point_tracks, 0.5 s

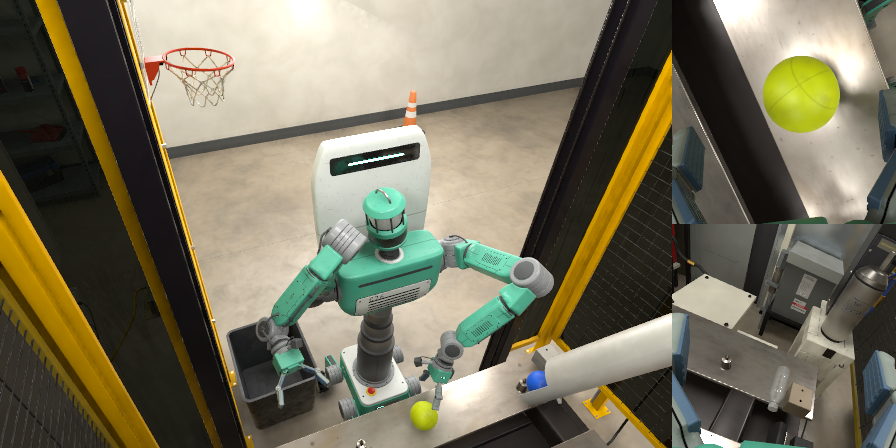R -82 463 1173, 49 70 -52, -85 24 -48, 116. L 321 596 1524, -29 89 34, -14 -39 91, 116. Base. Camera 1591, 0 -78 -63
0: (285.4, 356.5, 1.235)
1: (326.2, 384.5, 1.206)
2: (281.7, 406.0, 1.141)
10: (439.7, 366.6, 1.484)
11: (420.7, 379.6, 1.586)
12: (433.5, 408.6, 1.462)
base: (0.000, 0.000, 0.000)

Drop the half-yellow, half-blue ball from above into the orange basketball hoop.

0: (285.2, 356.6, 1.235)
1: (326.0, 384.6, 1.206)
2: (281.5, 406.0, 1.140)
10: (436.1, 370.2, 1.502)
11: (421.4, 382.7, 1.609)
12: (431.7, 411.8, 1.484)
